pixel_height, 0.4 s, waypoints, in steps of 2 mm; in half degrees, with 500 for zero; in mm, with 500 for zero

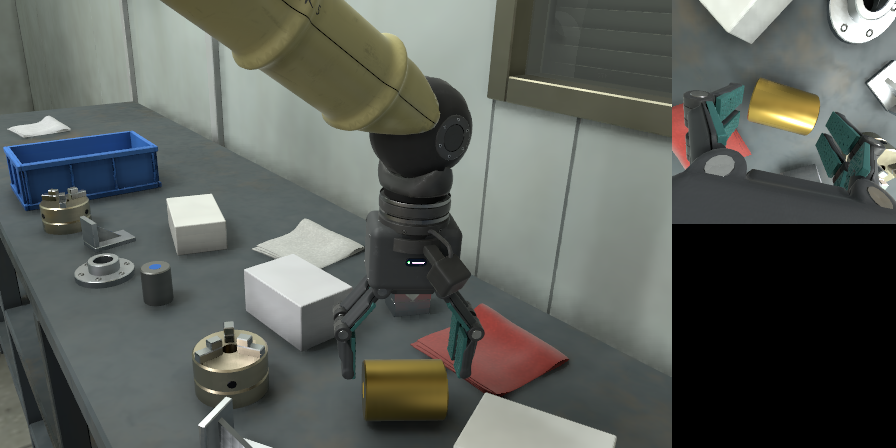R 70 353 522, -1 100 -1, -100 -1 -4, 98. Camera 1219, 0 37 93, 100 -1 0

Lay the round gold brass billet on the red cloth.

R401386416500500500501
